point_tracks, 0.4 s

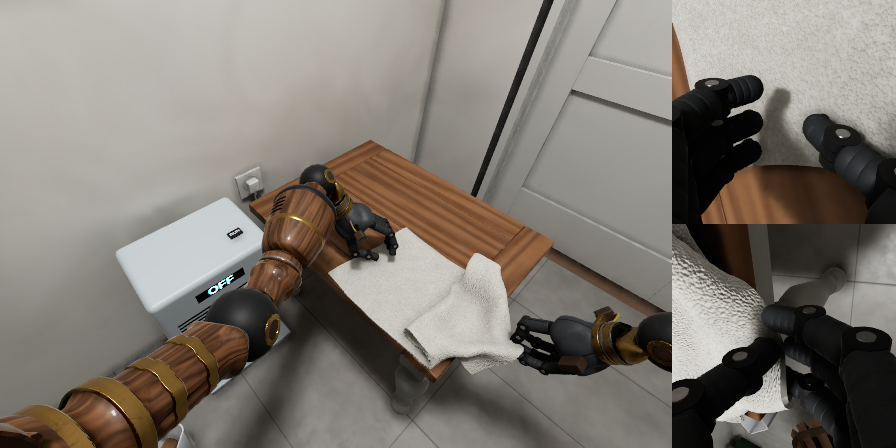R 352 226 634, -35 32 88, 58 81 -7, 1, tips 0 -12 144, 23 -3 144, 0 7 148, -23 -2 145. L 107 63 807, 63 64 45, -77 59 23, 24, tips 0 21 144, 23 -21 146, 0 -21 146, -23 -21 146. Head 3 46. Camera 1104, 0 -70 -72
0: (585.9, 342.5, 0.528)
1: (518.5, 338.6, 0.635)
2: (525.4, 348.0, 0.633)
3: (0.000, -0.012, 0.144)
4: (0.023, -0.003, 0.144)
5: (0.000, 0.007, 0.148)
6: (-0.023, -0.002, 0.145)
10: (349.5, 216.7, 0.754)
11: (372.5, 254.4, 0.812)
12: (387.3, 243.8, 0.802)
13: (0.000, 0.021, 0.144)
14: (0.023, -0.021, 0.146)
15: (0.000, -0.021, 0.146)
16: (-0.023, -0.021, 0.146)
head: (0.050, 0.798)

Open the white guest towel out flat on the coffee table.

0: (601.5, 361.5, 0.526)
1: (537.6, 363.6, 0.630)
2: (545.8, 372.6, 0.626)
3: (0.000, -0.001, 0.139)
4: (0.023, -0.002, 0.144)
5: (0.000, -0.003, 0.144)
6: (-0.023, -0.005, 0.144)
10: (348.9, 218.4, 0.755)
11: (371.2, 256.1, 0.815)
12: (387.0, 245.1, 0.804)
13: (0.000, 0.024, 0.145)
15: (0.000, -0.022, 0.147)
